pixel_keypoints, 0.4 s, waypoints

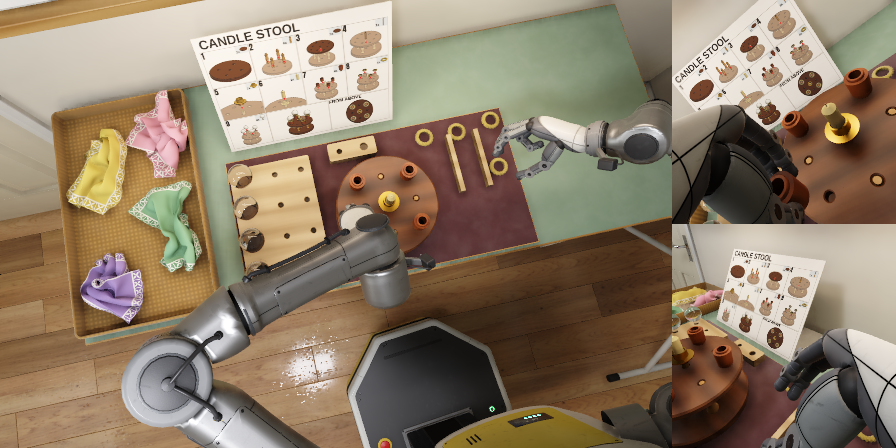R 364 -129 924, -46 49 74, -61 -78 14, 48, tips 13 19 134, 25 83 136, 6 83 135, -11 44 71. L 52 17 917, -3 19 98, 30 94 -17, 24, tips 15 -29 134, 25 -68 135, 7 -71 136, -11 -46 60. Base. Camera 1087, 0 -18 -98

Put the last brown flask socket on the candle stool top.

Rt500500500i500501500r500500500 L541488517536515516532496513t500487496i499505498m500509497r500500500 B500500500
